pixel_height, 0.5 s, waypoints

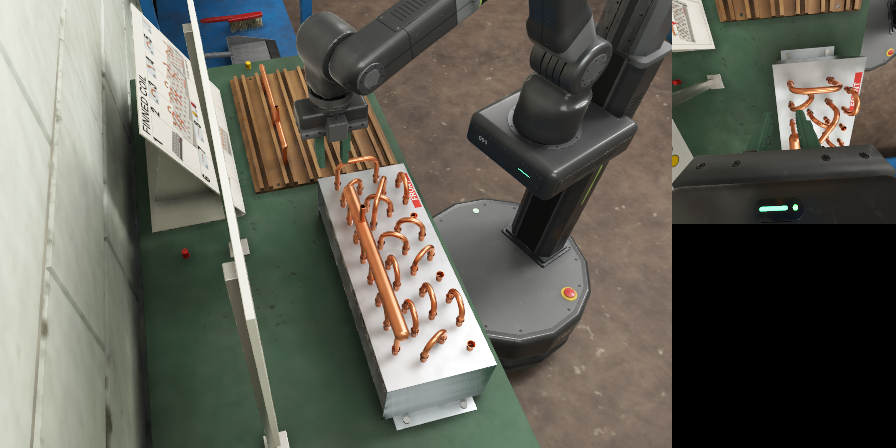R 0 707 713, 3 100 -1, 96 -2 26, 30. Base. Camera 926, 1 78 62, 100 -1 0

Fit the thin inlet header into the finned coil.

R292103190501501500500 B500500500
